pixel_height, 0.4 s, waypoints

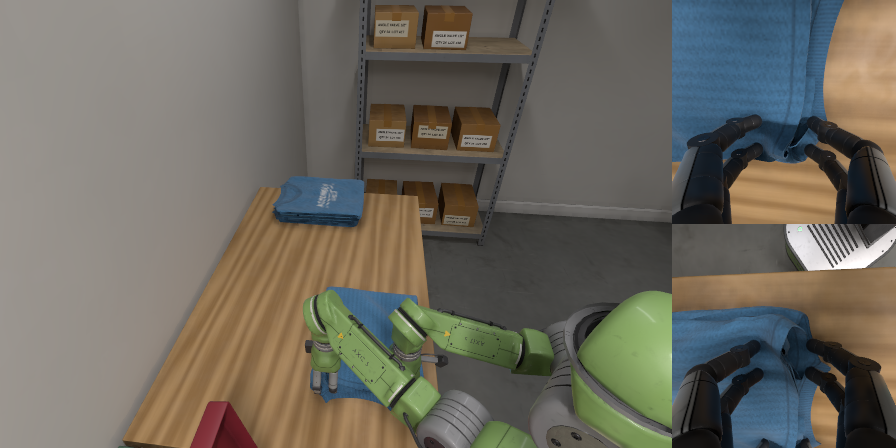R 149 845 504, 1 100 8, -12 8 -99, 50, tips 18 -33 147, 18 33 147, -18 33 147, -18 -33 147. L -22 845 527, 1 100 8, -12 8 -99, 49, tips 18 33 146, 18 -33 146, -18 -33 147, -18 33 146. Base. Camera 868, 0 59 81, 100 0 0

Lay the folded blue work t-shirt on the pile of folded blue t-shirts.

R399382020500500500501t500500500i500500500m500500500r500500500 L328374019500500500501t500500500i500500500m500500500r500500500 B500500500
